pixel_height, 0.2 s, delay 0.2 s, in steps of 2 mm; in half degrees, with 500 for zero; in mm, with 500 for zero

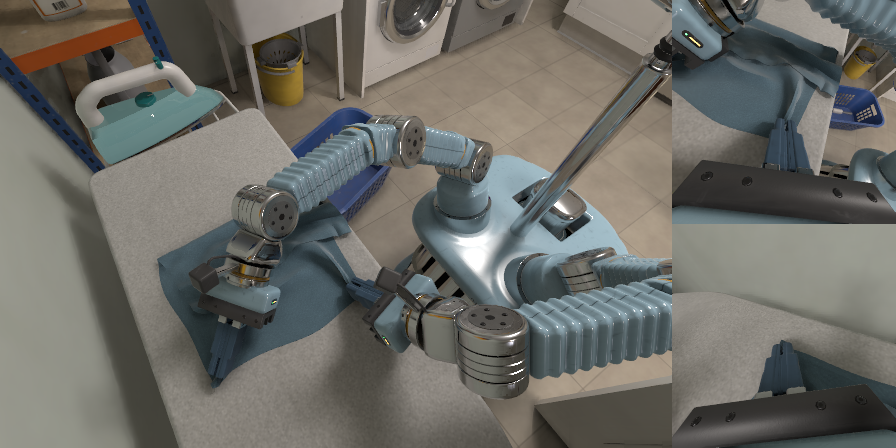R -170 525 86, -29 49 -82, -94 1 33, 2. L 25 525 195, -58 62 53, 67 0 74, 3. Camera 1424, -2 86 51, 100 2 0

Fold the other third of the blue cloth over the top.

R221365448501500500498 L356290448500500499501
